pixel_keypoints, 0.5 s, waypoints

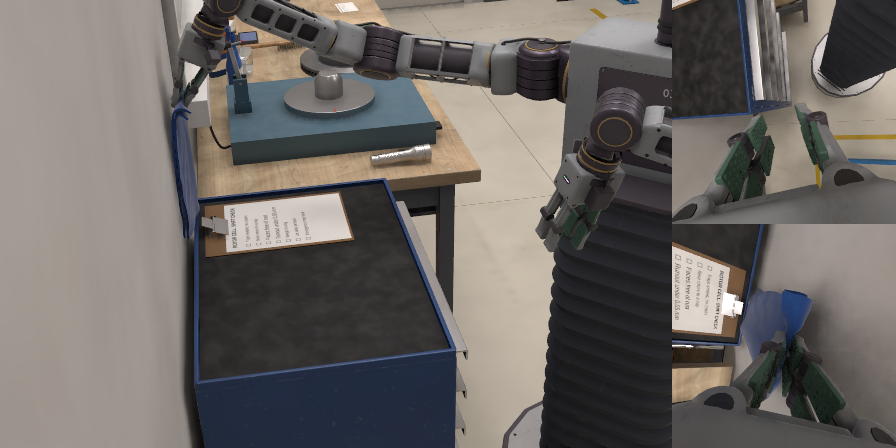R -317 -258 1821, -41 82 40, -90 -30 -31, 8. L 370 14 1458, -19 73 66, 94 -7 34, 40. Camera 993, -5 -86 -50

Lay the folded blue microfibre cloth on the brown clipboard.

R400263518392345517382342519 L753428498741509498711513498
